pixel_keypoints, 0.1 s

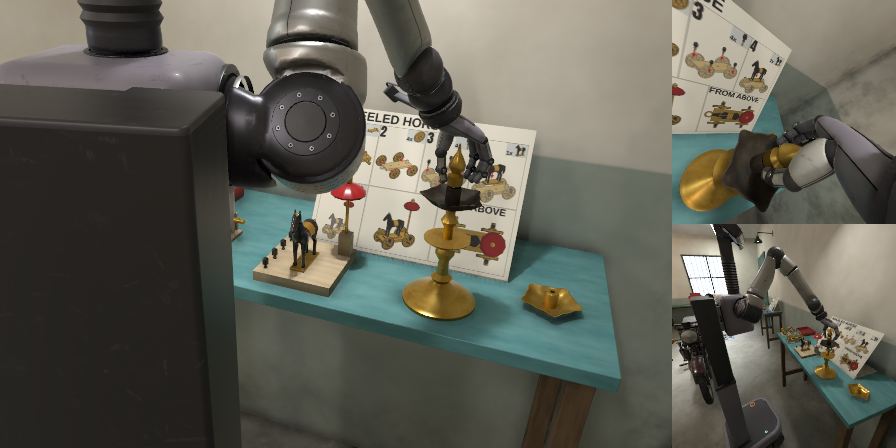R 198 -80 912, -3 89 45, 94 -13 32, 34, tips 12 16 104, 17 63 105, 3 63 105, -10 63 102. Base. Camera 566, 4 -90 -44

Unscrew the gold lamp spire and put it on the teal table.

R629318501601422517637429482t500500500i500500500m500500500r500499500 B500500500
